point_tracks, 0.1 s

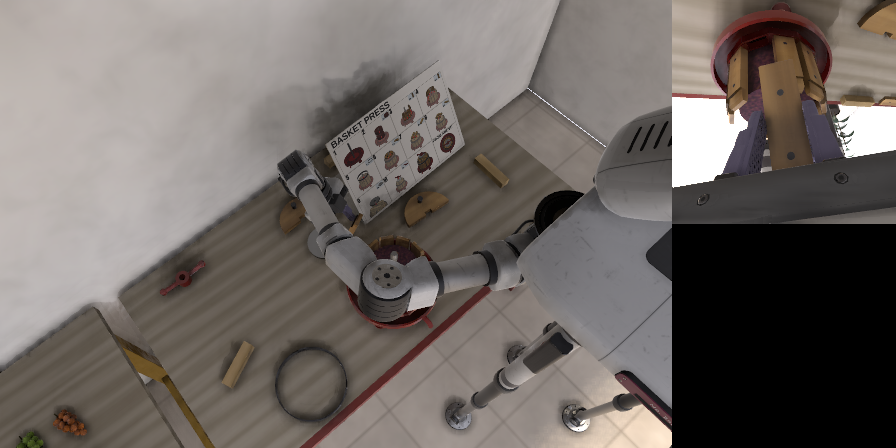R 28 2 1304, 52 55 65, 43 -83 36, 35. Base. Camera 2147, -8 -44 -90
0: (320.2, 195.1, 1.227)
1: (341.8, 233.0, 1.294)
2: (351.2, 214.6, 1.314)
base: (0.000, 0.000, 0.000)

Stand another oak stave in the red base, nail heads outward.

0: (315.0, 215.2, 1.279)
1: (342.0, 249.2, 1.338)
2: (349.4, 232.7, 1.356)
